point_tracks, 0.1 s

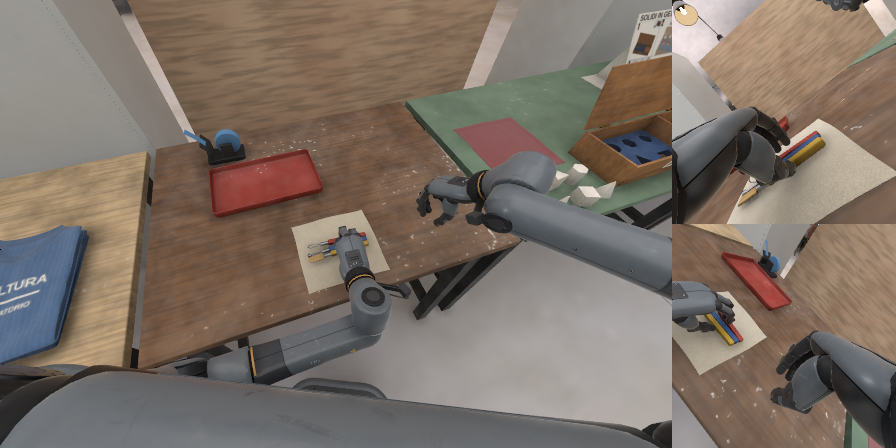R 228 -20 628, 0 58 81, -58 -67 48, 21, tips 17 28 124, 25 66 125, 6 66 124, -13 40 67. L 34 63 702, -14 4 99, 21 98 0, 25, tips 17 -33 124, 26 -75 125, 6 -74 125, -14 -43 56. Base. Head 6 54. Camera 634, 0 -58 -81
0: (448.8, 178.0, 0.530)
1: (437.6, 220.1, 0.618)
2: (424.8, 208.9, 0.638)
3: (0.017, 0.028, 0.124)
4: (0.025, 0.066, 0.125)
5: (0.006, 0.066, 0.124)
6: (-0.013, 0.040, 0.067)
10: (358.3, 249.7, 0.583)
11: (349.7, 255.0, 0.702)
12: (346.2, 238.5, 0.702)
13: (0.017, -0.033, 0.124)
14: (0.026, -0.075, 0.125)
15: (0.006, -0.074, 0.125)
16: (-0.014, -0.043, 0.056)
base: (0.000, 0.000, 0.000)
head: (0.097, 0.950)

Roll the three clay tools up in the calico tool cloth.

0: (448.8, 178.0, 0.531)
1: (437.6, 220.1, 0.618)
2: (424.8, 208.9, 0.638)
4: (0.025, 0.066, 0.124)
5: (0.006, 0.065, 0.124)
6: (-0.013, 0.040, 0.066)
10: (357.6, 248.2, 0.585)
11: (349.1, 253.8, 0.703)
12: (345.6, 237.5, 0.704)
13: (0.017, -0.034, 0.124)
14: (0.026, -0.074, 0.125)
16: (-0.013, -0.042, 0.057)
base: (0.000, 0.000, 0.001)
